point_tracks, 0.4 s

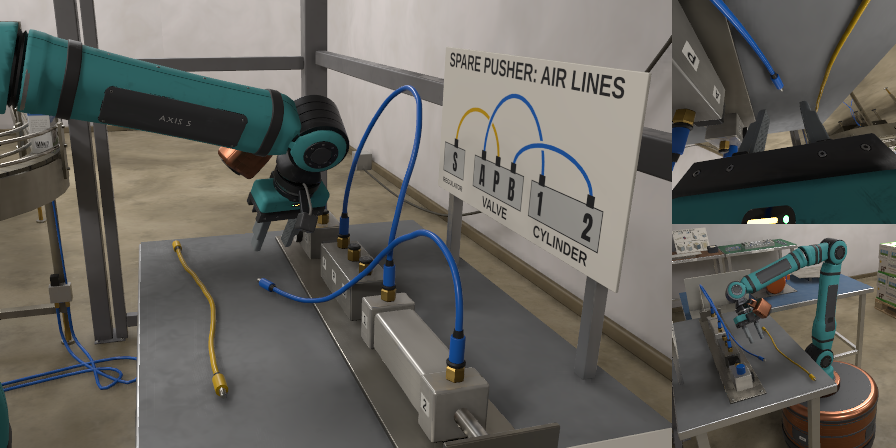R -102 25 1050, -32 67 67, -85 11 -52, 44. Camera 452, 1 -95 -31
0: (292.4, 185.9, 0.970)
1: (288.8, 236.4, 1.067)
2: (253.3, 241.3, 1.034)

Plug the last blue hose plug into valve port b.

0: (291.2, 197.1, 0.996)
1: (288.3, 247.9, 1.089)
2: (255.9, 256.4, 1.051)
